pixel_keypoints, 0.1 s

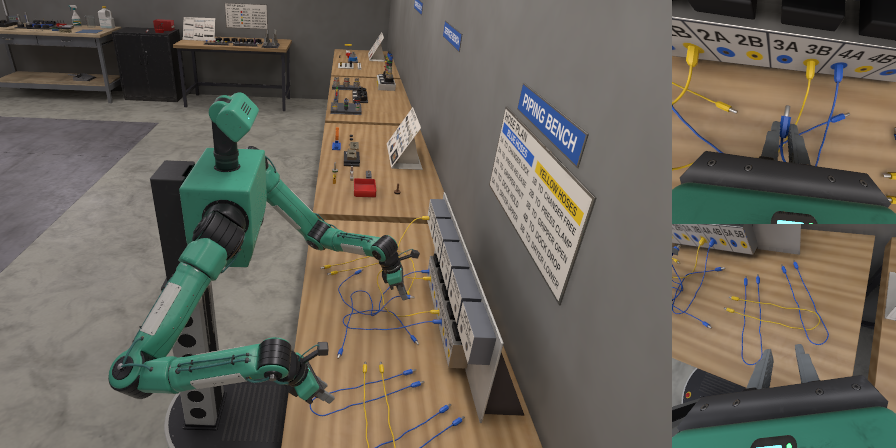R -26 418 1217, 53 57 63, 42 47 -78, 33. L 244 254 1757, 38 82 42, -10 49 -87, 13. Base. Camera 1184, 3 -87 -50

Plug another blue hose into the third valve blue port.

R461721500 L565570507577610511576606505 B500500500
